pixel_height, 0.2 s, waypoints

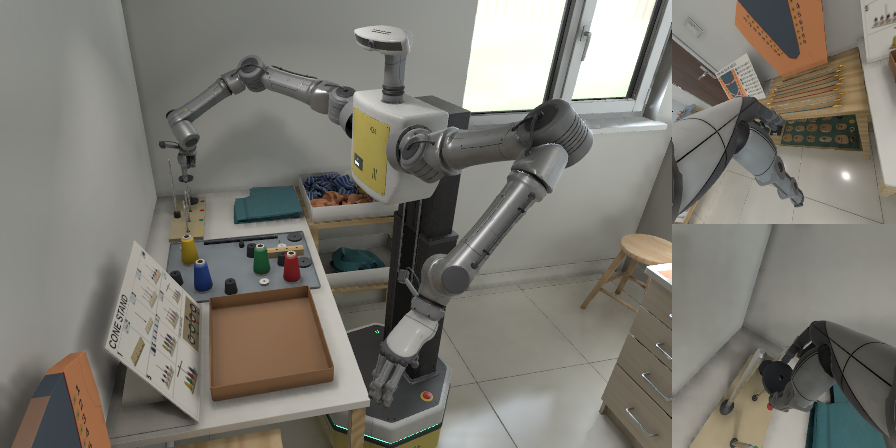R -589 769 1757, -10 99 -2, -21 0 98, 34, tips 13 14 134, 17 81 135, 7 47 73, -11 45 65. L 133 734 687, 0 100 0, 67 0 74, 104, tips 9 10 133, 25 -112 135, 6 -113 135, -11 -113 131. Base. Camera 948, 1 49 87, 100 -2 0

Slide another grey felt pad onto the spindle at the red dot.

R184174179500500500485t498505499i500496500m500500500r500500500 L394376214 B500500500
